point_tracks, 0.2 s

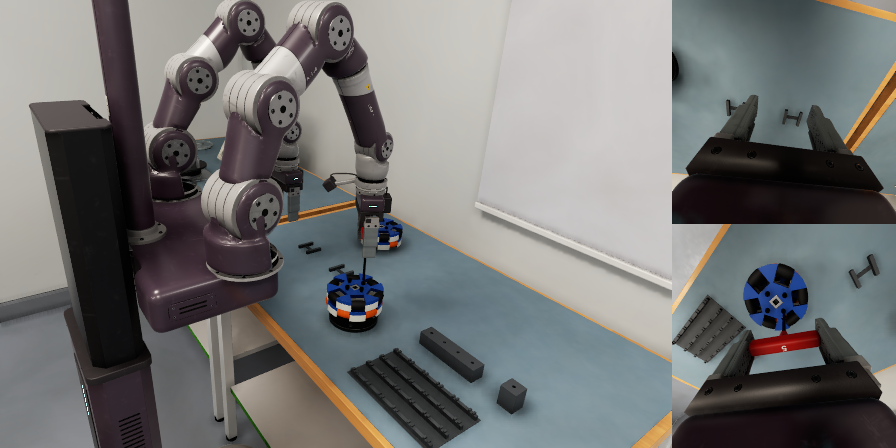R 67 42 1078, -5 91 41, -8 -41 91, 83. L -136 -34 1301, -4 91 41, -57 -36 74, 70. Base. Camera 669, 4 -91 -41
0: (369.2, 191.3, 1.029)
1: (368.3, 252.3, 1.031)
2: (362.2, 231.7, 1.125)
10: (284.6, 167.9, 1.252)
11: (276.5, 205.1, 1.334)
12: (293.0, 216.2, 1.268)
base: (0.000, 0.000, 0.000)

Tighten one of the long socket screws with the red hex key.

0: (369.2, 191.3, 1.029)
1: (377.7, 250.2, 1.042)
2: (353.3, 233.7, 1.113)
10: (284.7, 168.0, 1.252)
11: (276.5, 205.1, 1.334)
12: (293.0, 216.4, 1.268)
